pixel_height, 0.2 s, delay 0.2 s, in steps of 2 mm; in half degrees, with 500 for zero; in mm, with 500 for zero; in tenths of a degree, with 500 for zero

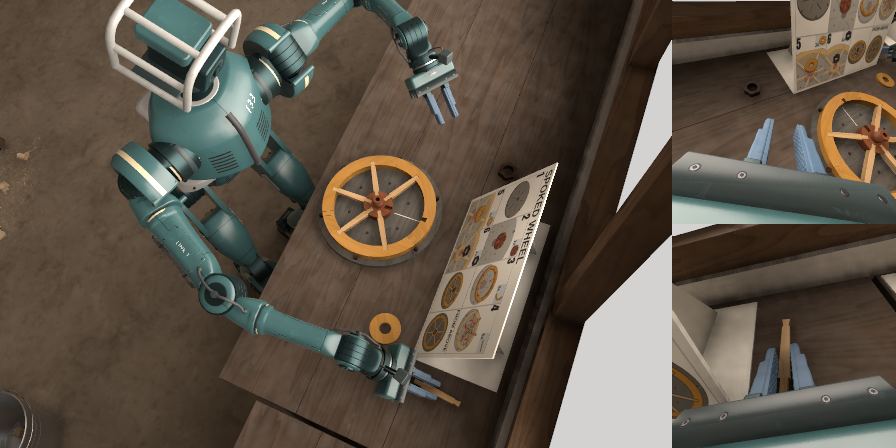R 50 1263 205, 76 60 -27, -33 0 -94, 18. L 127 1144 823, 36 65 -67, -88 0 -48, 28. Base. Camera 2081, -11 90 43, 99 12 0

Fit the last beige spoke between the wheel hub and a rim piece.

R431388411500500500482 L446115468
